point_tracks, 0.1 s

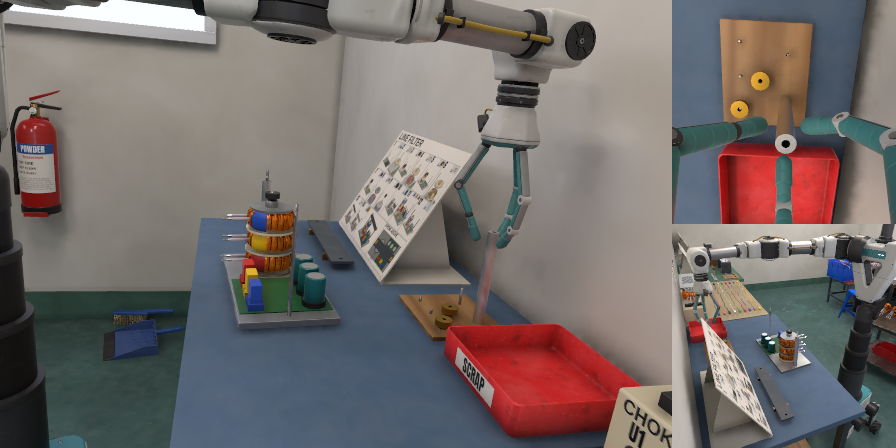R 249 19 808, -9 96 27, 96 15 -22, 34, tips 0 -23 200, 20 12 199, -21 12 199. Base. Camera 373, 9 -96 -27
0: (504.8, 160.3, 0.776)
1: (474.0, 232.6, 0.814)
2: (509.1, 237.9, 0.802)
3: (0.000, -0.023, 0.200)
4: (0.020, 0.012, 0.199)
5: (-0.021, 0.012, 0.199)
base: (0.000, 0.000, 0.000)

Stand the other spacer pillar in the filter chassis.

0: (504.2, 161.7, 0.777)
1: (473.5, 233.8, 0.815)
2: (508.6, 239.1, 0.803)
5: (-0.020, 0.012, 0.200)
